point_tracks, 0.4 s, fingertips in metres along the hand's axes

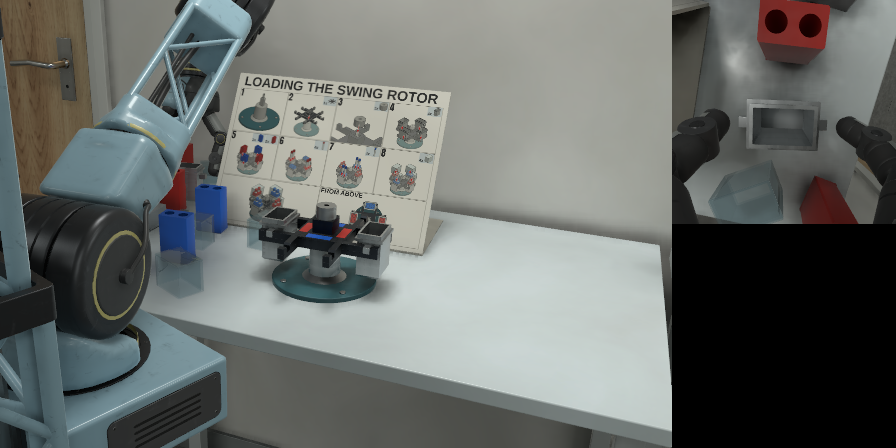R -310 -126 1531, -9 100 3, -99 -9 14, 95, tips 0 -60 176, 30 124 157, 0 58 178, -30 125 157. Base. Camera 514, 3 -93 -36
0: (190.2, 104.2, 1.527)
1: (212.0, 164.5, 1.523)
2: (159.0, 160.0, 1.539)
3 thumb: (0.000, -0.060, 0.176)
4 index: (0.030, 0.124, 0.157)
5 middle: (0.000, 0.058, 0.178)
6 ring: (-0.030, 0.125, 0.157)
base: (0.000, 0.000, 0.000)

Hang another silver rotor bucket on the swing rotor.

0: (190.7, 109.3, 1.530)
1: (212.5, 169.5, 1.526)
2: (159.5, 164.9, 1.542)
4 index: (0.030, 0.125, 0.157)
